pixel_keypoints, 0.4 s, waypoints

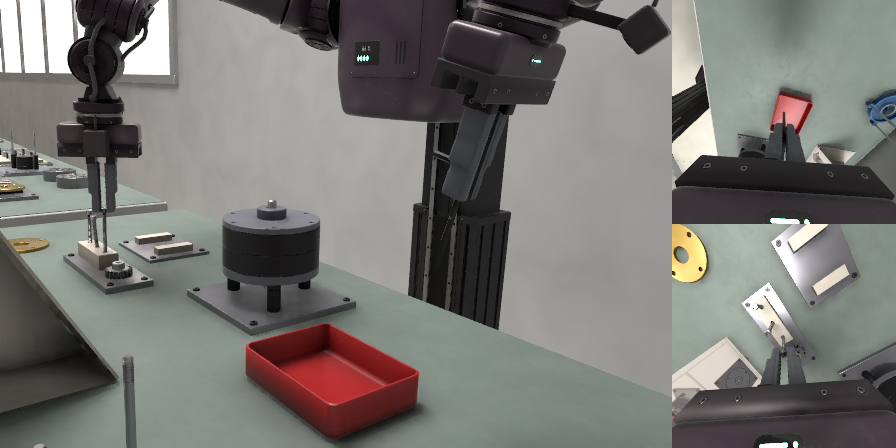R -353 -31 901, -4 97 22, 98 0 20, 9. L 104 -34 487, -23 90 38, -66 14 -74, 5. Base. Camera 293, 4 -97 -22

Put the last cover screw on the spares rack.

R265357503261476503277476502 L675216500619438504631435497 B500500500
